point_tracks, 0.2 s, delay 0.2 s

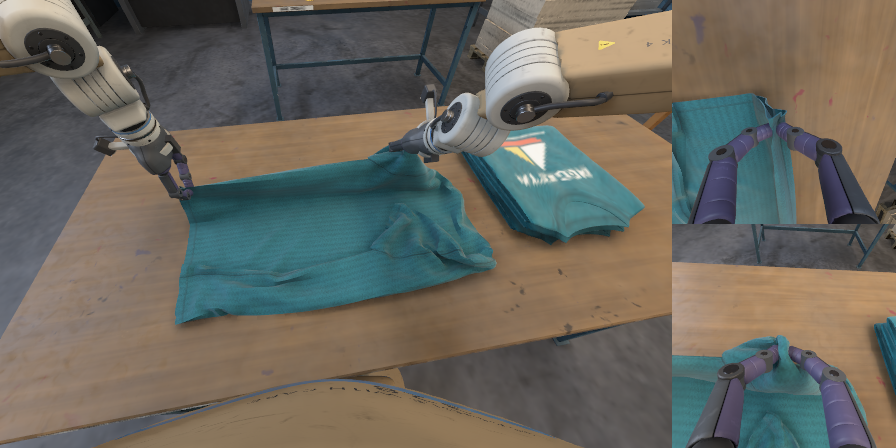R 155 -173 563, -11 -18 98, 99 -13 9, 2, tips 0 -10 147, 0 9 147. L -316 -85 537, -3 42 91, -16 -90 41, 0, tips 0 -1 144, 0 -18 144. Base. Head 0 54. Camera 481, 0 -58 -81
0: (430.1, 138.1, 0.446)
1: (399.4, 146.5, 0.562)
2: (408.8, 145.5, 0.564)
3: (0.000, -0.010, 0.147)
4: (0.000, 0.009, 0.147)
10: (152.0, 144.2, 0.428)
11: (187.7, 179.6, 0.542)
12: (187.0, 187.5, 0.533)
13: (0.000, -0.001, 0.144)
14: (0.000, -0.018, 0.144)
base: (0.000, 0.000, 0.000)
head: (-0.002, 0.941)

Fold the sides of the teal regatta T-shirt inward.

0: (439.7, 165.4, 0.428)
1: (406.1, 164.5, 0.542)
2: (415.0, 163.5, 0.544)
3: (0.000, 0.017, 0.131)
4: (0.000, -0.027, 0.123)
10: (143.4, 168.5, 0.401)
11: (182.9, 197.6, 0.516)
12: (182.3, 206.3, 0.508)
13: (0.000, -0.020, 0.132)
14: (0.000, 0.012, 0.130)
